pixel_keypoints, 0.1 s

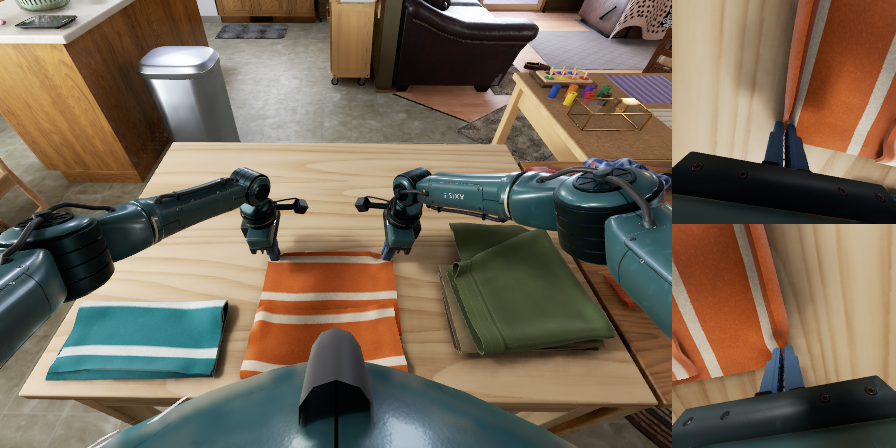R 119 69 752, -12 66 74, 2 -74 67, 4. L -143 69 752, 8 67 74, -2 75 -67, 4. Base. Head 0 48. Camera 1420, 0 -67 -74

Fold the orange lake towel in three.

R563494503550553499549537505 L425493504437553500439538506 B500500500 E500500
